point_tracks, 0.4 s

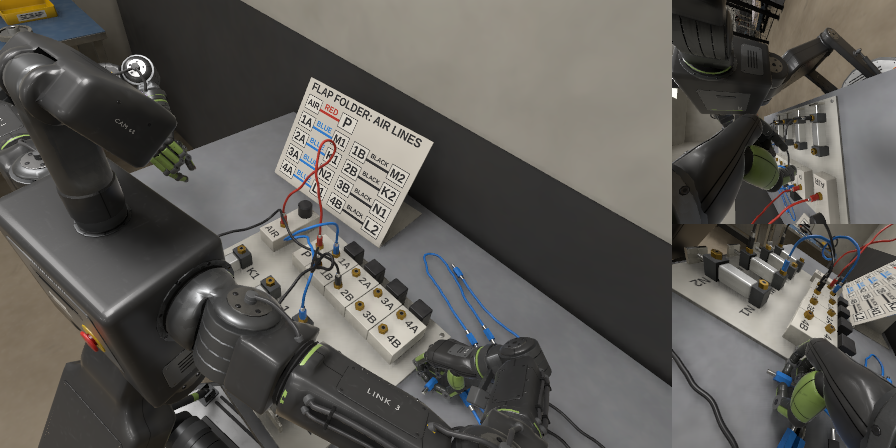R 190 323 859, -18 77 61, -68 -55 48, 3, tips 18 33 107, 19 58 108, 6 44 64, -10 42 57, -21 40 52. L -333 -118 953, 56 63 53, 13 -70 70, 13, tips 15 -27 124, 15 -67 125, 6 -44 74, -10 -41 66, -21 -39 60. Base. Camera 826, 6 -70 -71
0: (450.5, 348.6, 0.786)
1: (434.2, 388.1, 0.854)
2: (425.0, 379.6, 0.865)
3: (0.018, 0.033, 0.107)
4: (0.019, 0.058, 0.108)
5: (0.006, 0.044, 0.064)
6: (-0.010, 0.042, 0.057)
7: (-0.021, 0.040, 0.052)
10: (142.3, 129.9, 0.890)
11: (188.1, 165.8, 0.965)
12: (182.6, 174.8, 0.942)
13: (0.015, -0.027, 0.124)
14: (0.015, -0.067, 0.125)
15: (0.006, -0.044, 0.074)
16: (-0.010, -0.041, 0.066)
17: (-0.021, -0.039, 0.060)
base: (0.000, 0.000, 0.000)

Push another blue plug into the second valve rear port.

0: (451.1, 347.7, 0.782)
1: (434.1, 386.8, 0.851)
2: (426.2, 379.5, 0.861)
3: (0.018, 0.037, 0.104)
4: (0.019, 0.053, 0.105)
5: (0.006, 0.044, 0.066)
6: (-0.010, 0.042, 0.058)
7: (-0.021, 0.041, 0.053)
10: (142.1, 129.9, 0.889)
11: (188.0, 165.8, 0.965)
12: (182.5, 174.8, 0.942)
13: (0.014, -0.027, 0.124)
14: (0.015, -0.066, 0.125)
